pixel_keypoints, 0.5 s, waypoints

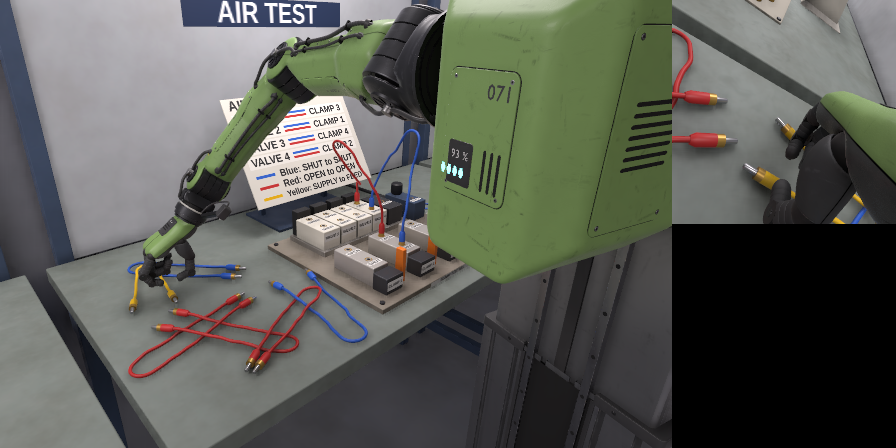R -336 123 930, -1 92 39, -84 21 -51, 13, tips 17 27 106, 17 67 107, 6 44 74, -10 40 66. Base. Camera 1361, 0 -92 -39

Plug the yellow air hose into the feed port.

R329528512346602513327611510t500500500i500500500m500500500r500500500 B500500500
